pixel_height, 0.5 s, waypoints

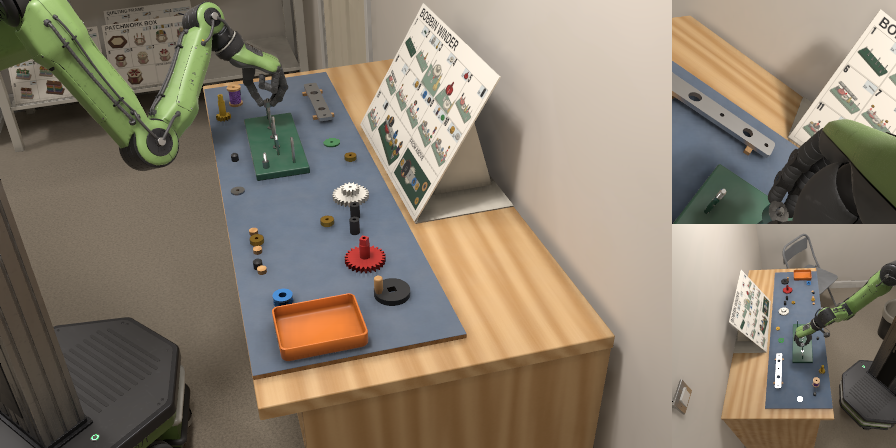R -195 685 1538, 2 100 0, 98 -2 19, 12, tips 16 33 124, 24 60 125, 7 58 125, -10 43 55. Base. Camera 780, -4 55 83, 100 6 0

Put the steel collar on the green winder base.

R267104082500498500488t501508498i499494498m500497499r500499500 B500500500
